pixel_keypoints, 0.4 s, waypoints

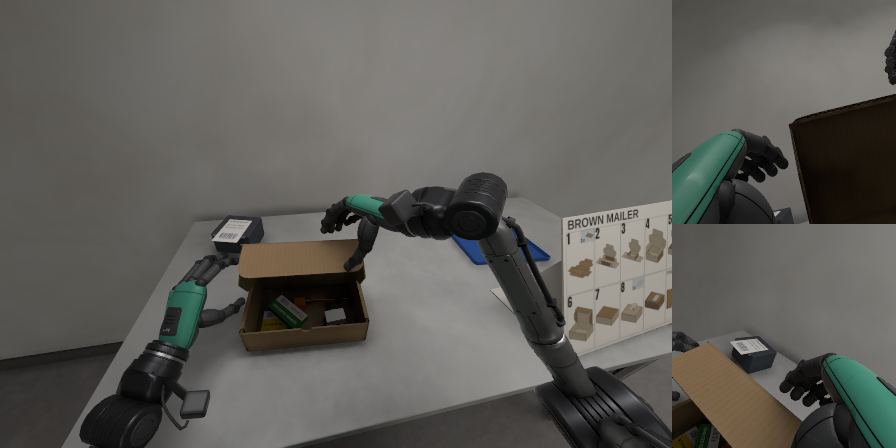R 4 37 399, -47 68 56, -45 -73 51, 68, tips 15 5 125, 21 88 125, 4 88 125, -13 88 122, -28 90 109. L -200 116 445, 34 -14 93, 15 98 9, 68, tips 15 -5 124, 21 -88 125, 4 -88 125, -13 -88 122, -28 -91 109. Base. Head -10 26. Camera 1293, 3 -83 -56

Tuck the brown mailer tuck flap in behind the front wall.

R515450540488562456474515497t500501500i500500500m500500500r500500500l501499500 L348646536409627527400566526t500500500i500500500m500500500r500500500l500501500 B500500500
